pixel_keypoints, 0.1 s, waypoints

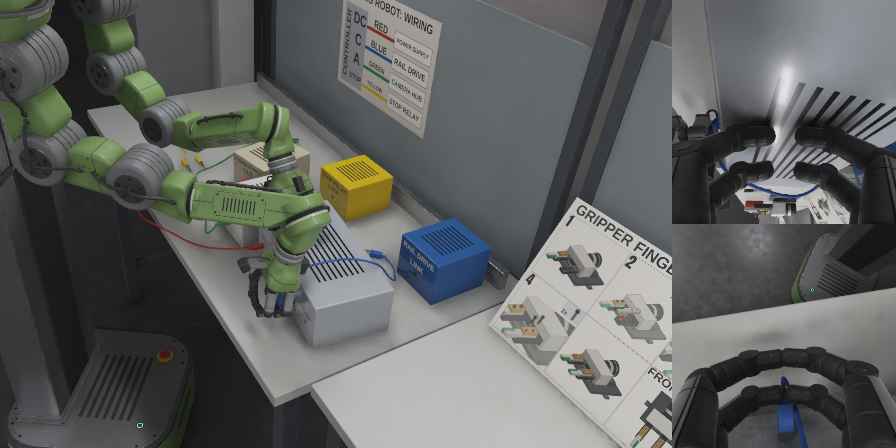R -146 168 1283, -36 73 58, -36 -68 63, 0, tips 18 -5 130, 18 4 131, -18 8 130, -18 -8 130. L -65 32 1357, 28 94 17, 78 -33 54, 15, tips 18 16 127, 18 -15 126, -18 -17 130, -18 17 130. Base. Camera 1726, 7 -82 -57

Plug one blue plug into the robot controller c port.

R448561500430629501426617500t500516488i500474479m500477482r500523482 L451451510474526512459536509t500501504i500499504m500501500r500500500 B500500500
